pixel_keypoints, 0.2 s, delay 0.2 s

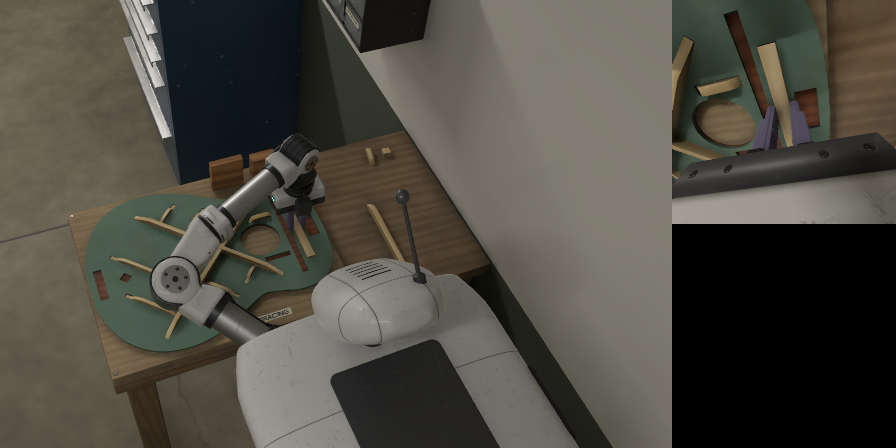R -90 -4 1763, -7 62 78, 92 -27 30, 17. Base. Camera 1404, 7 -62 -78

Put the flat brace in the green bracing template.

R461444500449501499470491501 B500500500
